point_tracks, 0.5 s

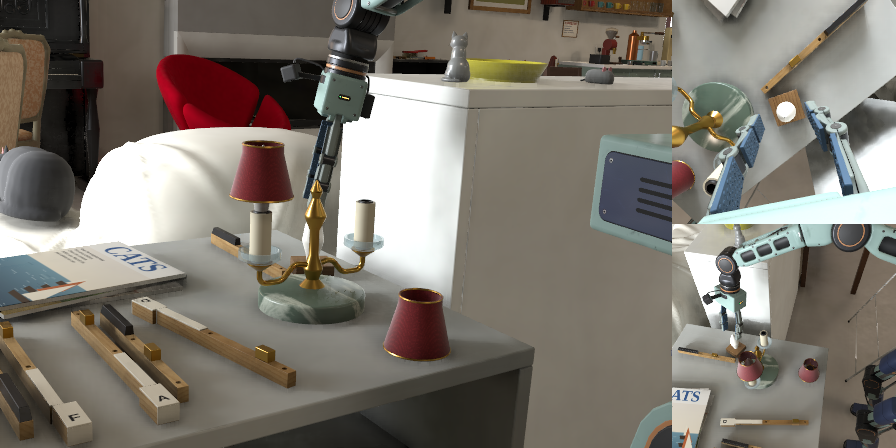R -31 -51 1264, -25 95 20, -13 -23 96, 60. Camera 384, 5 -97 -23
0: (333.8, 114.6, 1.240)
1: (317.6, 195.3, 1.225)
2: (312.0, 185.2, 1.302)

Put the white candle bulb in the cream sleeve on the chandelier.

0: (332.0, 151.9, 1.253)
1: (316.1, 232.2, 1.238)
2: (310.6, 220.0, 1.316)
